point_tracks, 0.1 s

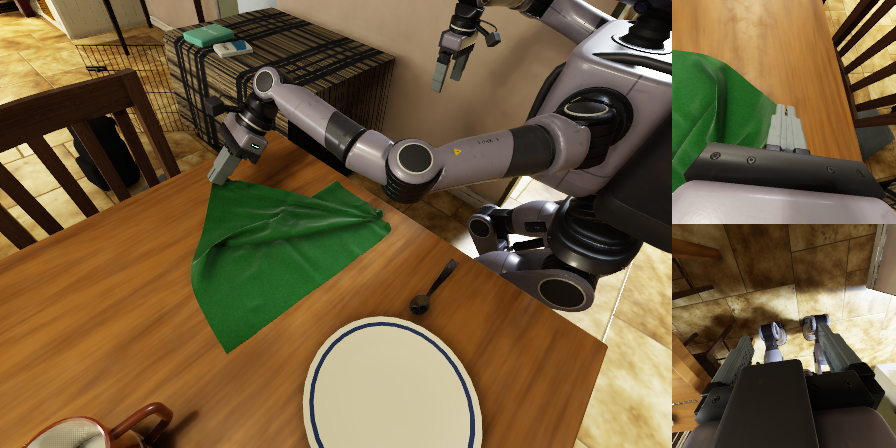R 305 -394 891, -6 66 75, 68 -52 51, 94. L -238 -96 651, -61 73 31, -52 -66 54, 2. Camera 1278, 6 -66 -75
0: (461.0, 31.6, 0.801)
1: (434.9, 86.1, 0.861)
2: (455.9, 73.8, 0.920)
10: (248.0, 126.4, 0.614)
11: (215.0, 172.3, 0.657)
12: (218.4, 178.6, 0.646)

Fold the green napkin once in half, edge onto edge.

0: (461.0, 31.7, 0.801)
1: (434.9, 86.1, 0.861)
2: (455.9, 73.8, 0.920)
10: (246.6, 120.2, 0.594)
11: (213.1, 168.1, 0.638)
12: (216.2, 174.0, 0.627)
